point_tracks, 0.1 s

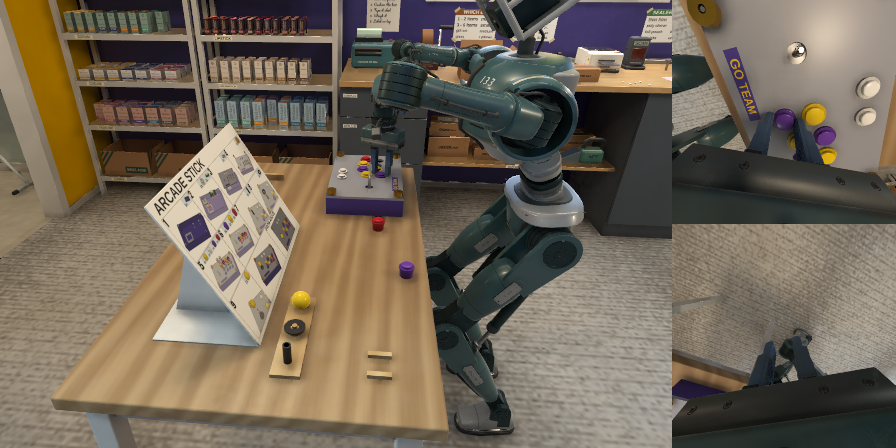R 224 -401 1640, 0 87 49, 85 -26 46, 25. L 127 -150 1292, 0 87 49, -86 -25 45, 29. Base. Camera 572, 0 -87 -49
0: (400.3, 75.5, 1.582)
1: (393.1, 111.1, 1.630)
2: (402.9, 109.3, 1.650)
10: (382.3, 127.7, 1.234)
11: (372.4, 167.7, 1.303)
12: (388.2, 171.1, 1.281)
base: (0.000, 0.000, 0.000)

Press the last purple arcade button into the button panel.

0: (400.3, 75.5, 1.581)
1: (393.1, 111.2, 1.629)
2: (402.9, 109.3, 1.650)
10: (383.1, 119.5, 1.211)
11: (372.9, 160.6, 1.281)
12: (389.1, 164.0, 1.259)
